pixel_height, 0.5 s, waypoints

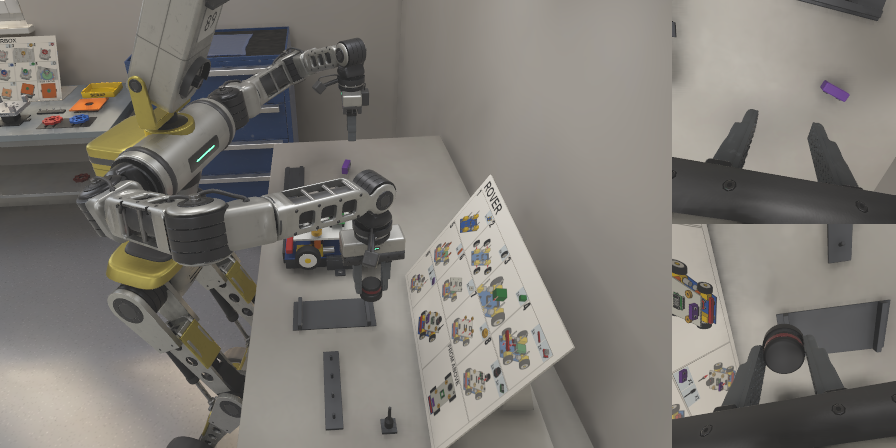R 49 645 681, 0 100 0, -99 0 -14, 39. L 25 572 1196, 0 100 1, -3 -1 100, 52. Base. Camera 753, -2 59 81, 100 3 0

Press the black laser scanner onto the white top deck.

R369232144501507500490 B500500500
